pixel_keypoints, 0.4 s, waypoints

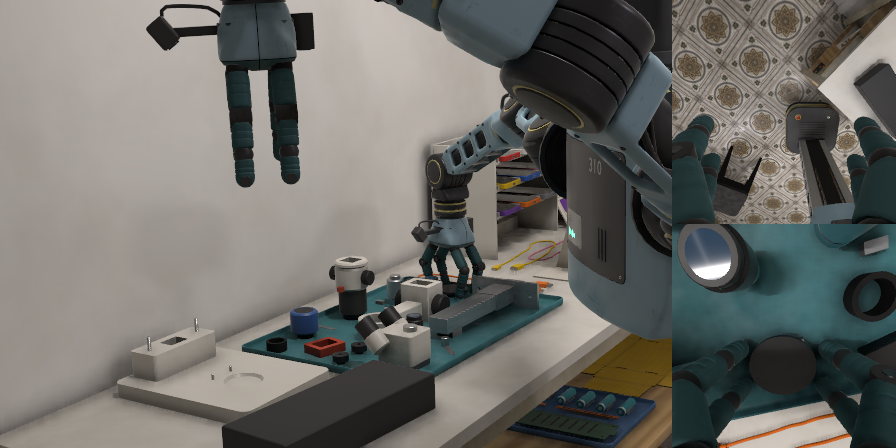R 219 116 2058, 5 98 20, -62 -13 78, 57, tips 19 -37 131, 19 37 131, -19 37 131, -19 -37 131. L -63 -57 956, 5 98 20, -11 -20 97, 112, tips 19 66 131, 19 -66 131, -19 -66 131, -19 66 131. Base. Camera 567, -5 -98 -20

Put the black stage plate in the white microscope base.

R613497500624595505604587496t500513498i500480497m500480497r500520497 L419193500425386500431417500 B500500500
